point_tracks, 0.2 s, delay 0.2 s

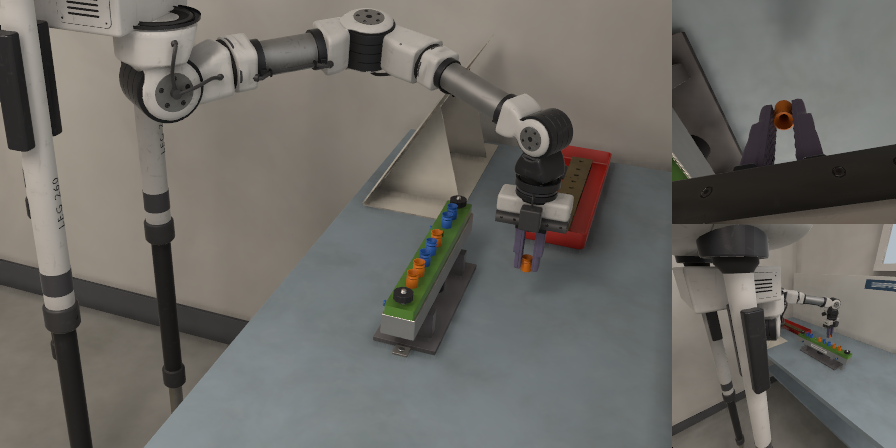R 310 60 1405, -1 88 48, 93 18 -31, 17. Base. Camera 797, 3 -88 -47
0: (535.1, 193.9, 1.348)
1: (514.8, 257.8, 1.411)
2: (537.5, 262.2, 1.400)
base: (0.000, 0.000, 0.000)

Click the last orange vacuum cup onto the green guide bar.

0: (497.8, 148.8, 1.338)
1: (483.8, 216.2, 1.398)
2: (496.1, 218.5, 1.392)
